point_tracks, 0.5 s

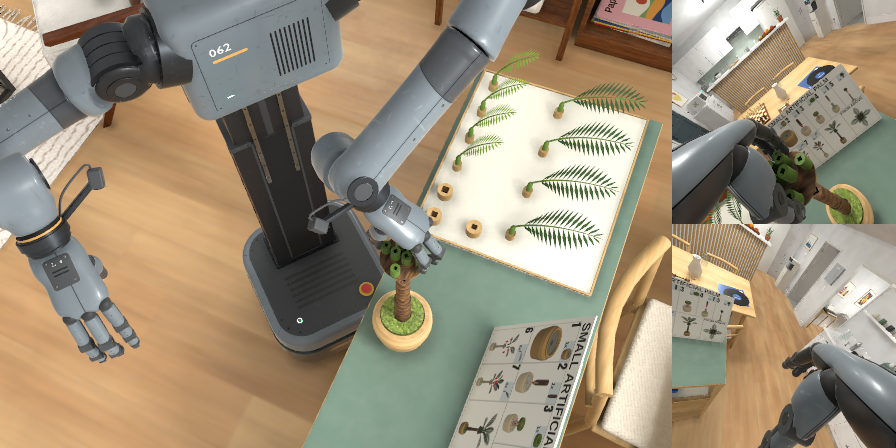R -314 117 935, 8 44 89, 42 80 -43, 96, tips 17 -13 122, 29 106 123, 6 107 125, -18 107 121. L 107 47 1092, 8 43 90, -89 -37 26, 64, tips 16 -7 123, 27 -86 125, 6 -90 125, -14 -42 57. Base. Camera 1417, -8 -44 -89
0: (73.8, 275.1, 0.827)
1: (99.7, 272.5, 0.960)
2: (122.8, 343.0, 0.910)
3: (0.017, -0.013, 0.122)
4: (0.029, 0.106, 0.123)
5: (0.006, 0.107, 0.125)
6: (-0.018, 0.107, 0.121)
10: (401.0, 220.0, 0.984)
11: (377.0, 242.3, 1.103)
12: (424.1, 261.8, 1.081)
13: (0.016, -0.007, 0.123)
14: (0.027, -0.086, 0.125)
15: (0.006, -0.090, 0.125)
16: (-0.014, -0.042, 0.057)
base: (0.000, 0.000, 0.000)

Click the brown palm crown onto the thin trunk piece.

0: (74.3, 274.3, 0.827)
1: (100.1, 271.8, 0.959)
2: (123.3, 342.3, 0.909)
10: (401.2, 221.1, 0.989)
11: (381.4, 244.8, 1.106)
12: (419.9, 261.1, 1.088)
13: (0.018, -0.018, 0.123)
14: (0.027, -0.082, 0.125)
15: (0.006, -0.082, 0.124)
16: (-0.013, -0.042, 0.057)
